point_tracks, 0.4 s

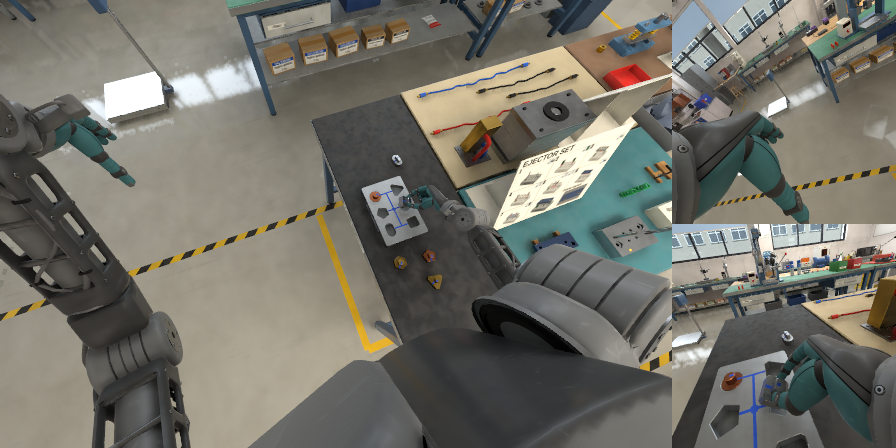R 275 -84 824, -63 16 76, 18 -92 34, 7, tips 17 32 124, 21 63 125, 7 45 63, -10 43 56. L -408 -123 416, 0 31 95, 59 77 -25, 96, tips 15 12 123, 21 -106 124, 4 -106 125, -13 -107 122. Base. Camera 834, 0 -31 -95
0: (442.2, 191.7, 0.732)
1: (409.5, 203.5, 0.819)
2: (410.0, 197.0, 0.828)
3: (0.017, 0.032, 0.124)
4: (0.021, 0.063, 0.125)
5: (0.007, 0.045, 0.063)
6: (-0.010, 0.043, 0.056)
10: (32.4, 103.5, 0.302)
11: (126.4, 178.9, 0.401)
12: (105.1, 135.6, 0.430)
13: (0.015, 0.012, 0.123)
14: (0.021, -0.106, 0.124)
15: (0.004, -0.106, 0.125)
16: (-0.013, -0.107, 0.122)
base: (0.000, 0.000, 0.000)

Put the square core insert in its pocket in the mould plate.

0: (443.8, 190.6, 0.723)
1: (410.6, 201.8, 0.811)
2: (410.9, 196.9, 0.817)
3: (0.022, 0.055, 0.115)
4: (0.020, 0.040, 0.116)
10: (32.6, 103.4, 0.302)
11: (126.5, 178.9, 0.401)
12: (105.2, 135.5, 0.430)
